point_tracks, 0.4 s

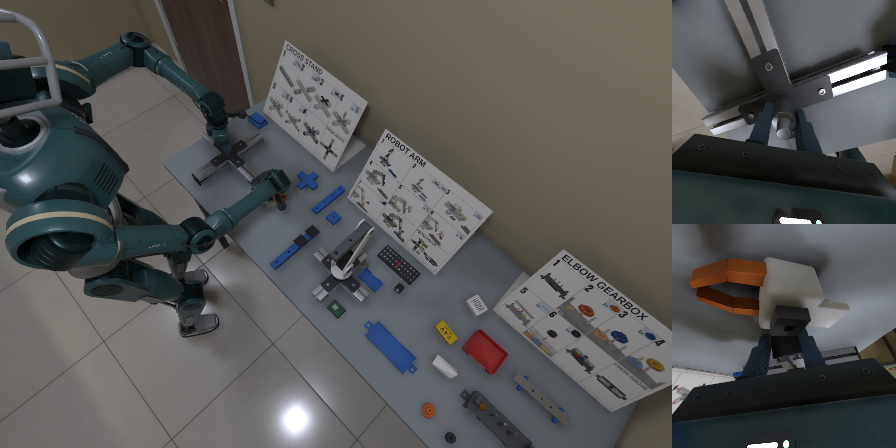R -274 -138 1332, -45 -1 89, -71 61 -35, 38. L -403 -286 1329, -6 45 89, 19 88 -43, 29. Base. Camera 1158, 5 -45 -89
0: (270.0, 182.8, 1.224)
1: (266.7, 181.2, 1.342)
2: (254.5, 190.2, 1.322)
10: (217.9, 122.4, 1.223)
11: (225.9, 150.5, 1.319)
12: (225.0, 140.0, 1.340)
base: (0.000, 0.000, 0.000)

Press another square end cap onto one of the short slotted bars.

0: (268.1, 180.8, 1.227)
1: (263.8, 180.3, 1.343)
2: (253.7, 187.7, 1.326)
10: (217.7, 122.3, 1.222)
11: (225.6, 149.0, 1.321)
12: (225.0, 141.3, 1.336)
